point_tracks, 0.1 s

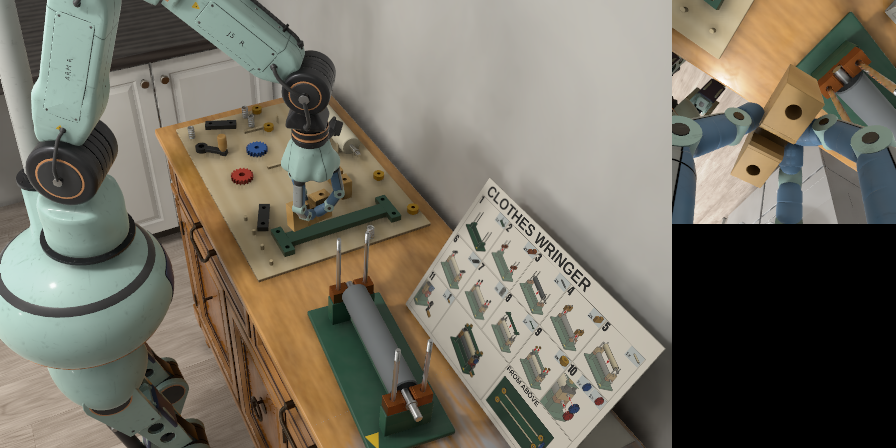R -42 -26 1255, -1 73 68, 55 57 -61, 17, tips 0 -24 147, 7 10 142, -7 10 141. Base. Camera 1061, 1 -74 -67
0: (309.5, 152.1, 1.174)
1: (305.0, 201.8, 1.266)
2: (316.2, 213.7, 1.244)
3: (0.000, -0.024, 0.147)
4: (0.007, 0.010, 0.142)
5: (-0.007, 0.010, 0.141)
base: (0.000, 0.000, 0.000)

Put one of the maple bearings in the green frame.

0: (323.9, 164.3, 1.122)
1: (320.7, 218.1, 1.209)
2: (327.5, 225.9, 1.195)
3: (0.000, -0.007, 0.139)
4: (0.001, 0.000, 0.136)
5: (-0.001, 0.000, 0.136)
